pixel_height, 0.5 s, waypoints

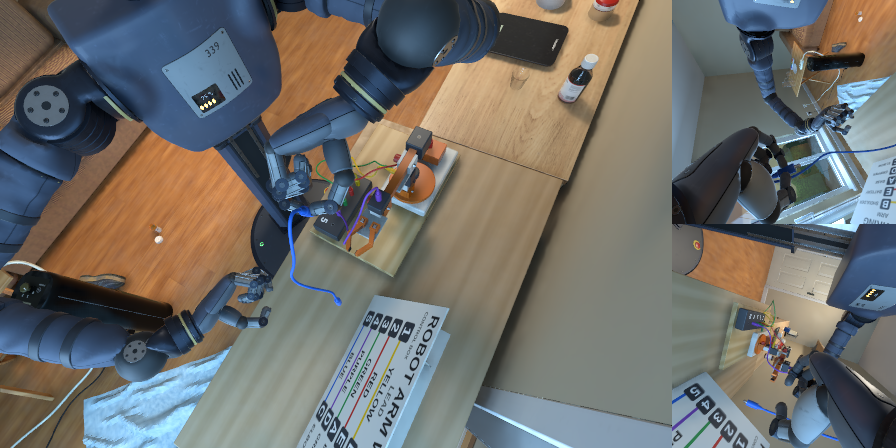R -214 622 115, 90 42 -3, 3 0 100, 14, tips 17 27 106, 17 67 107, 6 44 74, -10 40 66, -21 39 59. L -96 362 159, -16 58 -80, 98 0 -20, 1, tips 18 -34 107, 20 -55 109, 6 -46 63, -10 -43 56, -22 -42 50. Base. Camera 869, -15 91 38, 99 16 0

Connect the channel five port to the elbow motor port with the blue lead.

R314298206500500504500t500500500i500499501m500500500r500500500l500500500 L303217507500500500499t502493497i501509494m500500500r500501500l500500500
